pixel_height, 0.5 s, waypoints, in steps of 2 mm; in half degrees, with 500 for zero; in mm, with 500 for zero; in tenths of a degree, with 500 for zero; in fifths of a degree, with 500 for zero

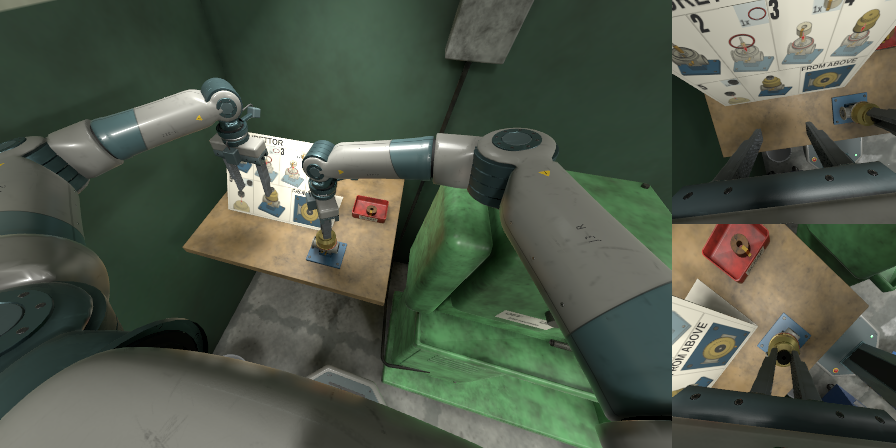R -30 588 429, 0 100 0, 26 0 -97, 24. L -244 502 522, 0 100 0, 96 0 -29, 80. Base. Head 18 52. Camera 1558, 0 79 61, 100 0 0

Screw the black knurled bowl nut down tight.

R325230485501637500492 L254187528500500500500 B500500500
